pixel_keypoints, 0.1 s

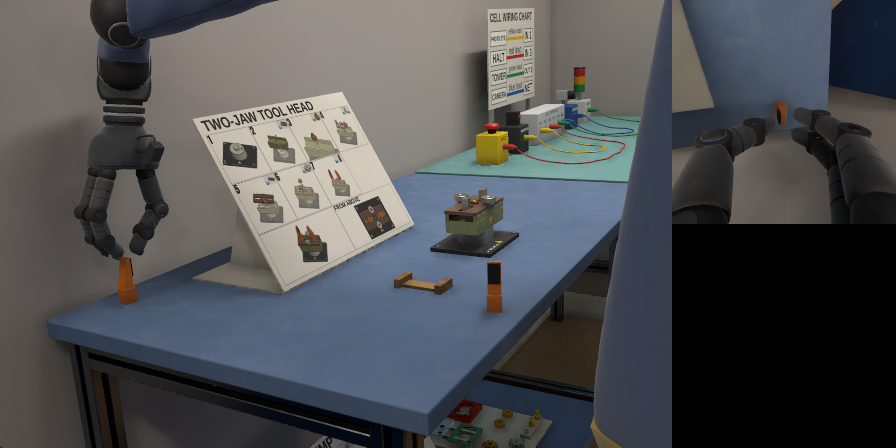R -320 28 1114, -4 99 13, -68 7 -73, 21, tips 0 -22 176, 15 21 178, -15 21 178. Camera 1233, -7 -97 -25

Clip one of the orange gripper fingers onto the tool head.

R290422503298538499281542506t500505498i500497499m500497499
